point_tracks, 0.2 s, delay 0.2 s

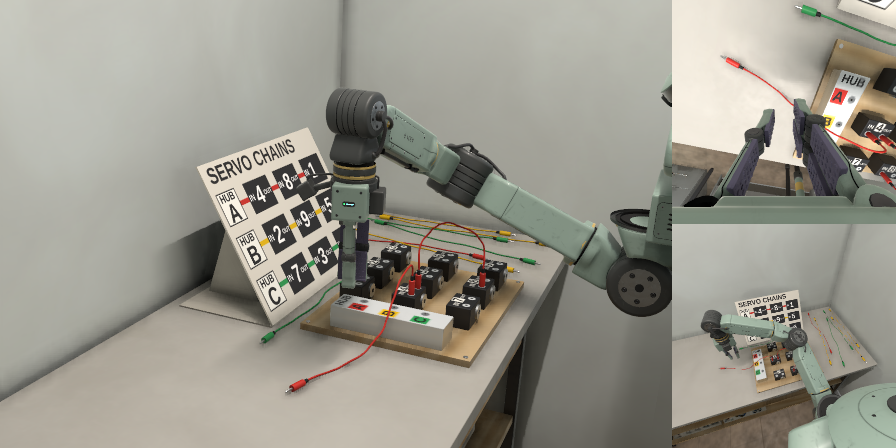R 22 74 1261, -3 95 30, 18 -29 94, 22. Base. Camera 604, 3 -95 -30
0: (352.5, 195.9, 1.224)
1: (347.3, 276.2, 1.241)
2: (351.9, 266.6, 1.281)
base: (0.000, 0.000, 0.000)

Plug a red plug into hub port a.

0: (336.8, 208.9, 1.201)
1: (335.3, 290.7, 1.218)
2: (333.0, 279.9, 1.258)
